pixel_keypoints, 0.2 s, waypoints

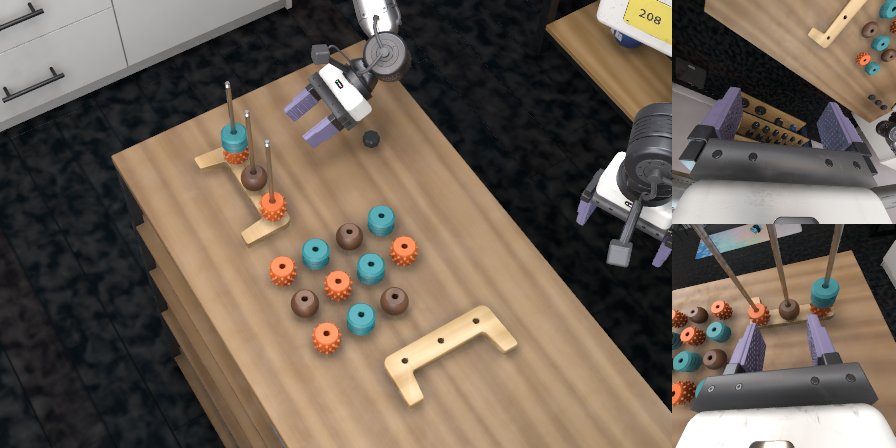R -52 -162 1753, -78 61 11, -51 -73 46, 53. L 359 7 1334, 0 53 85, -81 -49 31, 94. Camera 1516, 0 -53 -85

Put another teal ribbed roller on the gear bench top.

R501257507455349507434304507 L811424500746473500828541500
